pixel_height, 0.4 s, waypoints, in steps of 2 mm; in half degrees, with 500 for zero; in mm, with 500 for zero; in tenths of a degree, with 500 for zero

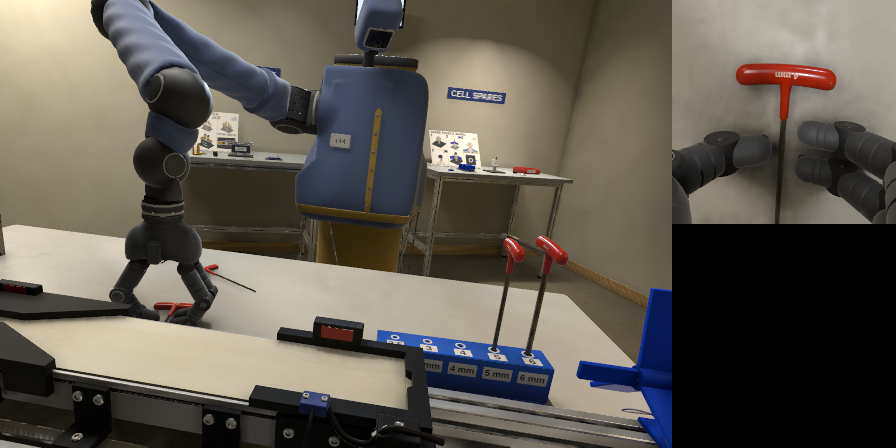R -249 345 602, 0 100 0, 100 0 7, 18, tips 0 -21 159, 15 19 160, -15 19 160. Base. Camera 1087, 2 25 97, 100 -8 0

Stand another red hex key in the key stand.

R165323371500500499485t500507500i500492500m500492500 B500501500
